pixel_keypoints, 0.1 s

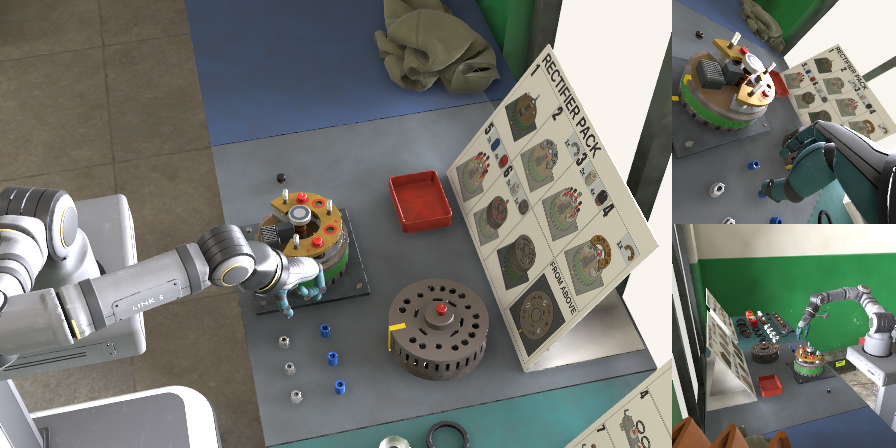R -49 115 1445, 7 69 72, 82 -46 36, 24, tips 13 14 105, 13 65 105, 5 37 62. Base. Camera 1279, -2 -65 -76

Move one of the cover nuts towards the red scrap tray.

R441551506432638509460615509t500493500i500506500m500500500
